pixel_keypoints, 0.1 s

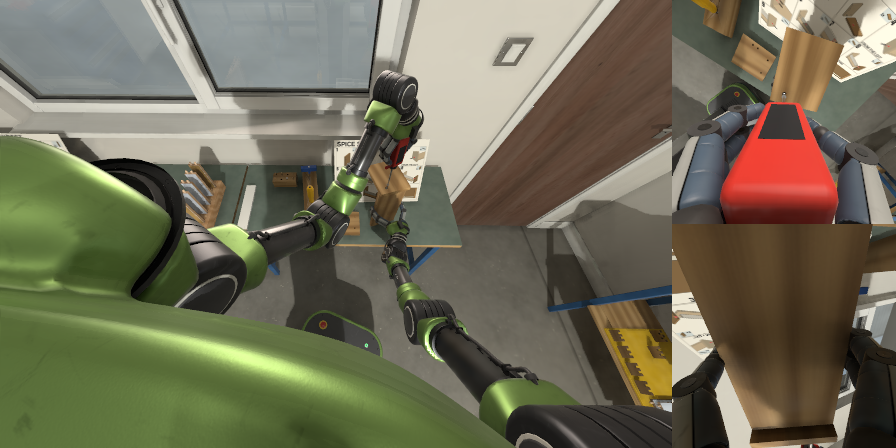R 218 -77 977, -33 -84 43, -95 29 -15, 116, tips 0 -70 146, 12 64 147, -12 64 147. L 188 -216 710, -2 46 89, 89 -40 23, 35, tips 0 25 144, 12 -28 146, -12 -26 146. Base. Camera 955, 0 -47 -88

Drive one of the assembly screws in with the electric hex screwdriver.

R561507501562467500536478502t500539504i500458501m500458501 L568354516562398511552403516t500462480i500533487m500532488 B500500500
